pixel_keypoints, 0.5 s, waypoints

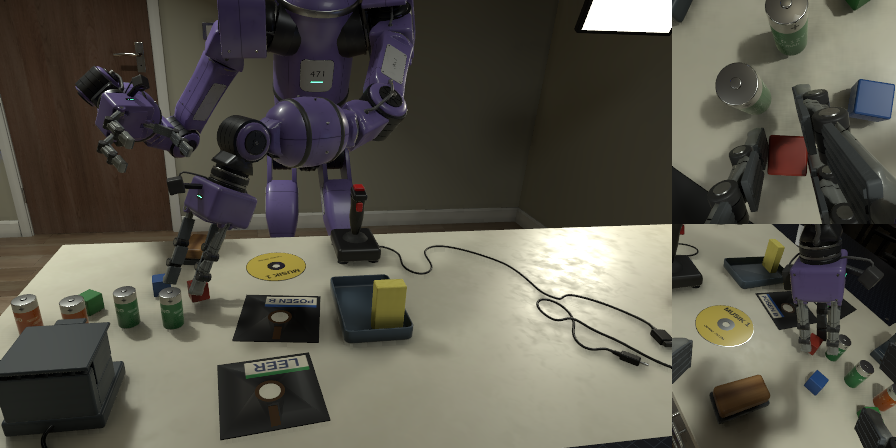R -345 -136 919, 68 64 -35, -57 17 -80, 128. L -239 91 780, -36 93 6, -68 -30 67, 28. Camera 450, 3 -92 -39

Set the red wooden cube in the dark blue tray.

R294345500 L422432499396533479414541497
